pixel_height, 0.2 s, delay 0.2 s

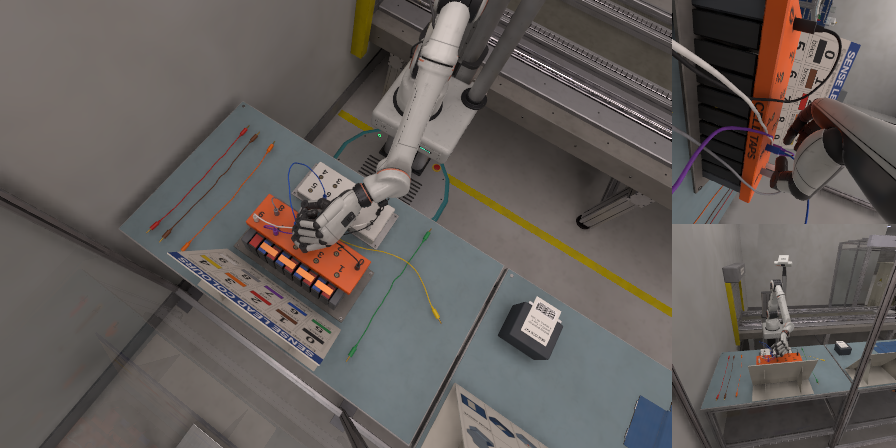R -63 951 354, -88 43 22, -24 1 -97, 12, tips 24 43 155, 25 91 157, 9 62 105, -14 57 94, -30 55 84. Base. Camera 1113, 5 94 35, 100 -5 0

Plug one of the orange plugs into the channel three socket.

R299219203491506496499t501499500i500500500m500500500r500500500l501501500 B500500500
